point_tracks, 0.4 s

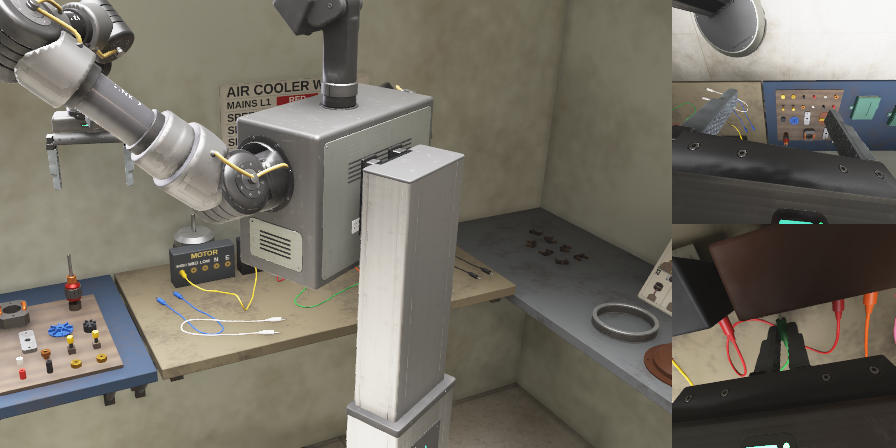R -79 83 2149, -5 89 45, 89 -16 42, 11. L -426 -77 1344, -2 92 39, -97 7 -22, 110. Base. Camera 969, 2 -92 -39
0: (308.5, 214.1, 2.095)
1: (301.9, 253.3, 2.142)
2: (311.8, 251.4, 2.155)
10: (86.0, 112.6, 1.297)
11: (54.1, 181.2, 1.330)
12: (131.1, 177.3, 1.358)
base: (0.000, 0.000, 0.000)

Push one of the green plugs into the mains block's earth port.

0: (306.2, 212.0, 2.109)
1: (300.3, 250.9, 2.157)
2: (308.9, 249.3, 2.168)
10: (86.2, 112.6, 1.297)
11: (54.3, 181.2, 1.330)
12: (131.3, 177.3, 1.358)
